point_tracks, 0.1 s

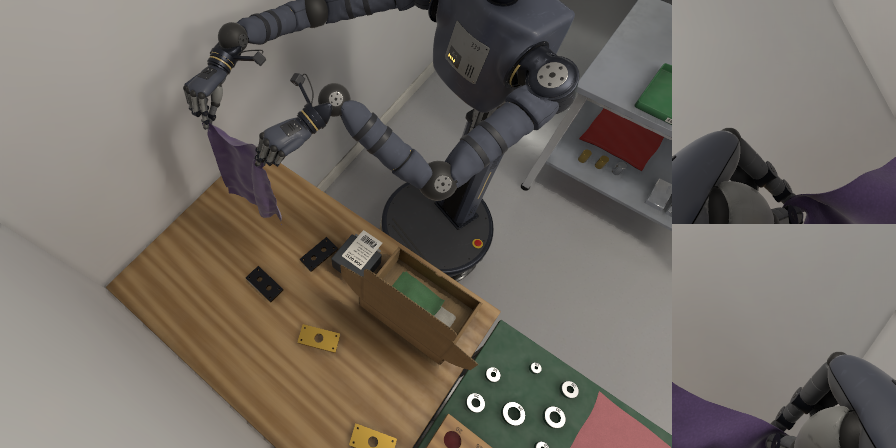R -324 -251 1124, -15 86 49, -50 37 -79, 0, tips 14 38 125, 17 50 125, 7 45 63, -10 43 56, -22 42 51. L -175 -148 1060, -50 61 62, 63 -24 74, 0, tips 16 -40 125, 17 -53 126, 7 -45 63, -10 -43 56, -22 -42 51. Base. Camera 1386, -5 -44 -89
0: (206.1, 73.7, 1.065)
1: (208.6, 122.0, 1.132)
2: (202.8, 123.5, 1.116)
3: (0.014, 0.038, 0.125)
4: (0.017, 0.050, 0.125)
5: (0.007, 0.045, 0.063)
6: (-0.010, 0.043, 0.056)
7: (-0.022, 0.042, 0.051)
10: (282.4, 122.6, 0.986)
11: (263.9, 159.9, 1.068)
12: (257.6, 161.1, 1.053)
13: (0.016, -0.040, 0.125)
14: (0.017, -0.053, 0.126)
15: (0.007, -0.045, 0.063)
16: (-0.010, -0.043, 0.056)
17: (-0.022, -0.042, 0.051)
base: (0.000, 0.000, 0.000)

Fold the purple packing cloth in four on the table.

0: (204.1, 73.6, 1.061)
1: (205.4, 121.8, 1.128)
2: (199.5, 123.3, 1.111)
3: (0.017, 0.056, 0.118)
4: (0.020, 0.033, 0.118)
6: (-0.010, 0.042, 0.056)
7: (-0.022, 0.041, 0.051)
10: (280.0, 122.1, 0.987)
11: (261.4, 159.7, 1.068)
12: (254.9, 160.8, 1.052)
13: (0.017, -0.058, 0.118)
14: (0.019, -0.034, 0.118)
15: (0.007, -0.045, 0.062)
17: (-0.021, -0.041, 0.052)
